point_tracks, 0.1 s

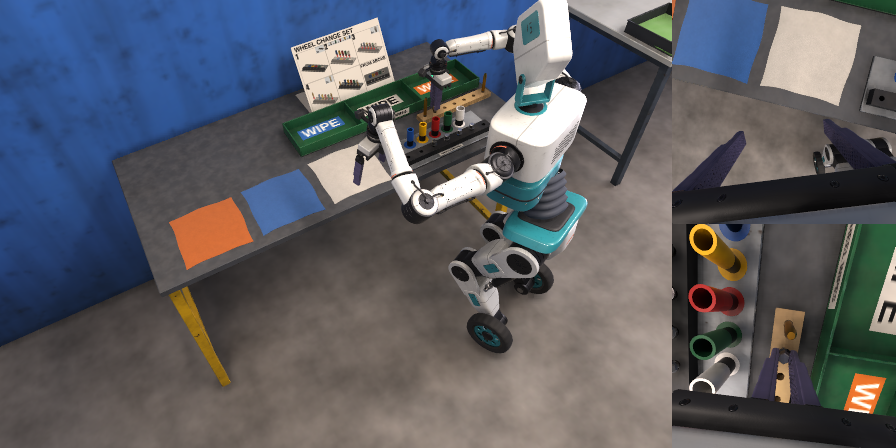R 416 -498 2218, 8 65 75, -46 -64 61, 16. L 114 -185 1794, -7 54 84, 64 -62 46, 128. Base. Camera 2264, -8 -65 -76
0: (436.0, 79.7, 2.127)
1: (436.7, 106.4, 2.207)
2: (431.8, 102.0, 2.229)
10: (373.6, 144.8, 1.693)
11: (381.9, 156.2, 1.827)
12: (355.1, 181.0, 1.760)
base: (0.000, 0.000, 0.000)

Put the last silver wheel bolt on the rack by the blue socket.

0: (436.1, 78.3, 2.122)
1: (435.7, 104.1, 2.207)
2: (433.0, 101.7, 2.219)
